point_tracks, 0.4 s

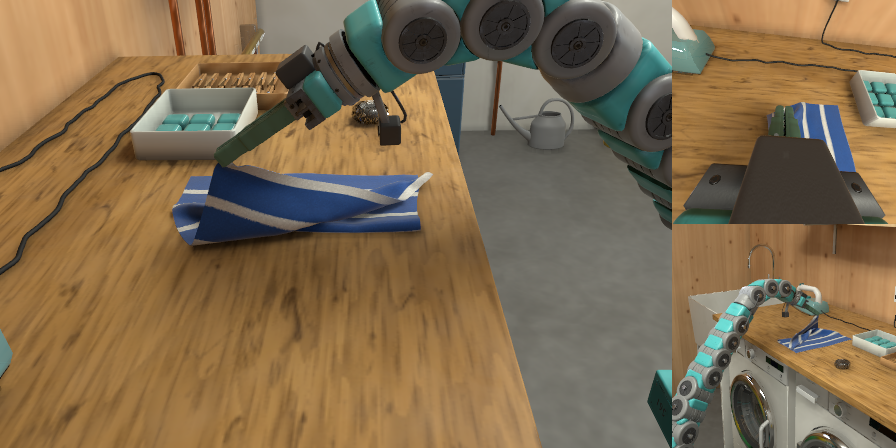R -114 -76 672, -81 49 34, 6 -51 86, 1. Camera 1269, -3 -86 -50
0: (317.8, 88.0, 0.632)
1: (225.6, 155.4, 0.663)
2: (229.6, 147.2, 0.682)

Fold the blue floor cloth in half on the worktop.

0: (293.9, 65.9, 0.698)
1: (205.6, 121.1, 0.726)
2: (209.6, 114.8, 0.743)
